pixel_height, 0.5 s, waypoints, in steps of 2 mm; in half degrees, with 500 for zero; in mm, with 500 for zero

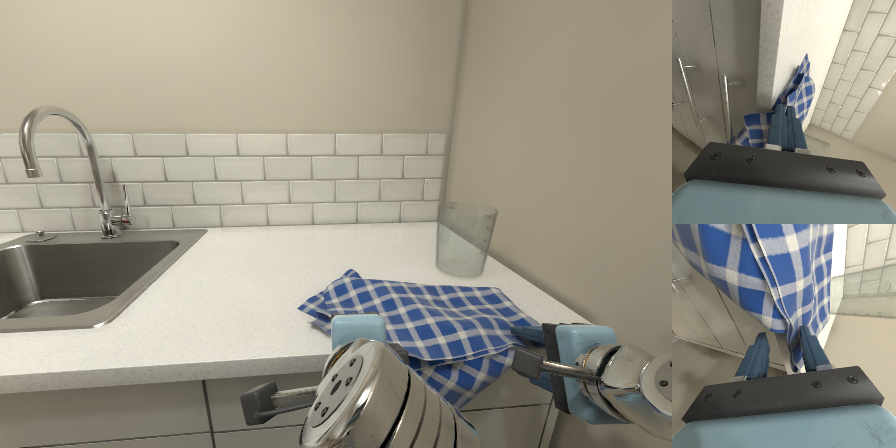R 280 301 351, -2 49 87, -1 -87 49, 44. L 17 256 312, -5 46 88, -3 -89 46, 2. Camera 1201, 0 29 96, 100 0 0

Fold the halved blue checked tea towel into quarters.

R526350450500500500499 L360342472500500500498
